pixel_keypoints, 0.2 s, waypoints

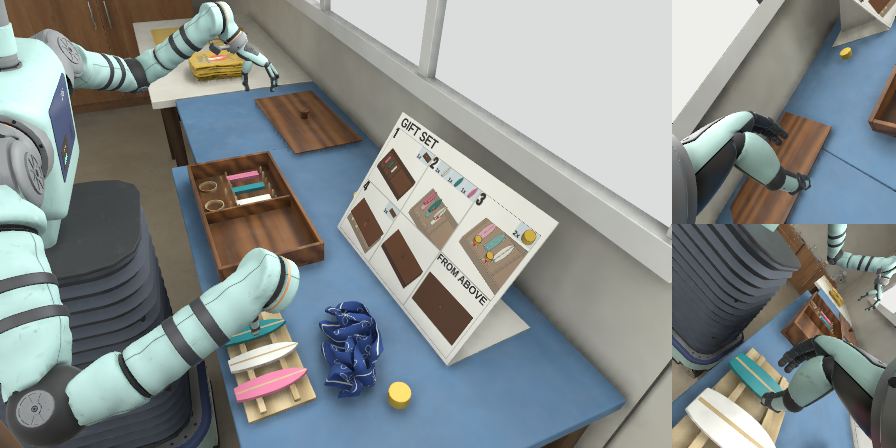R -147 162 792, -2 79 62, -39 -57 72, 41, tips 13 13 105, 18 66 105, 4 67 105. L -213 -381 1278, -2 79 62, -100 1 -5, 56, tips 13 -5 105, 18 -74 105, 3 -74 105. Base. Camera 677, 2 -79 -62

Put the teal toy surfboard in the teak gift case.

R408576516420669515411631514t500500500i500500500m500500500 L420229500409295500438295500t500500500i500500500m500500500 B500500500
